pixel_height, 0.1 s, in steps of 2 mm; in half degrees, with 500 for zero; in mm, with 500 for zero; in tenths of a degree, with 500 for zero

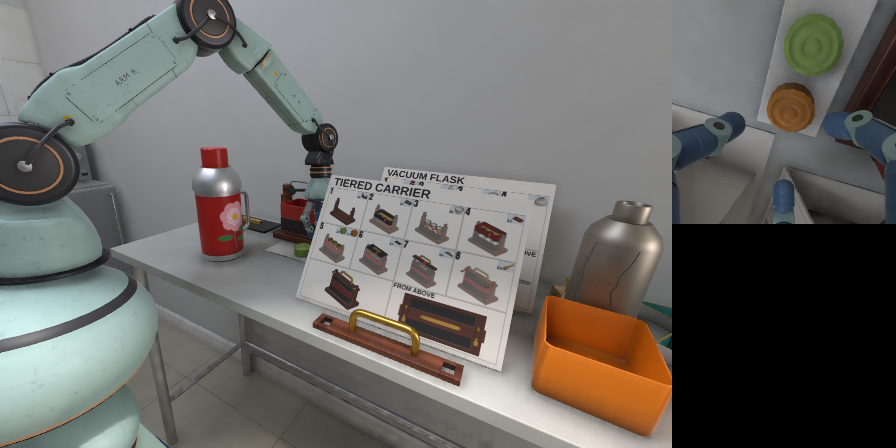R -29 294 807, 5 99 -12, 69 5 72, 66, tips 0 -41 147, 35 21 146, -36 20 146. Base. Camera 1238, 1 32 95, 100 -3 0

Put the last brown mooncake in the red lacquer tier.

R322232470500500500501t500500500i501500500m500500500 B500500500
